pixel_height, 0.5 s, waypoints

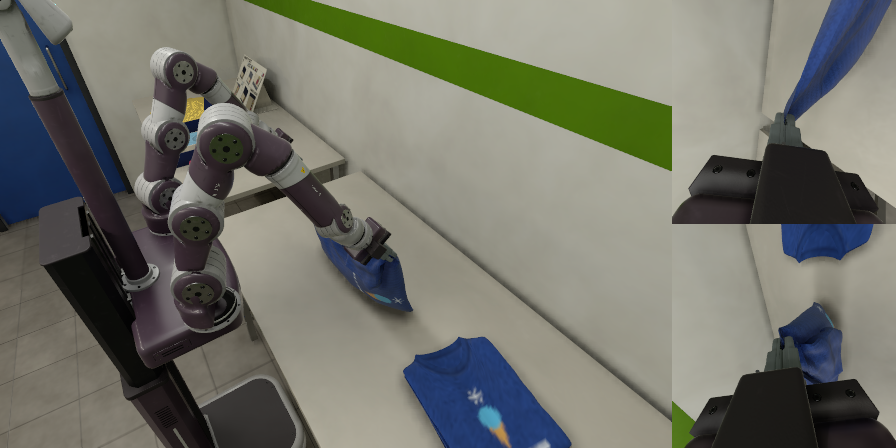R 96 669 708, 56 76 33, -65 65 -38, 4. L -167 669 1197, 57 75 33, -65 66 -38, 3. Base. Camera 1034, -3 63 78, 100 5 0

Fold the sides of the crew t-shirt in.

R410211472515500474496 L305126472515499473502 B500500500
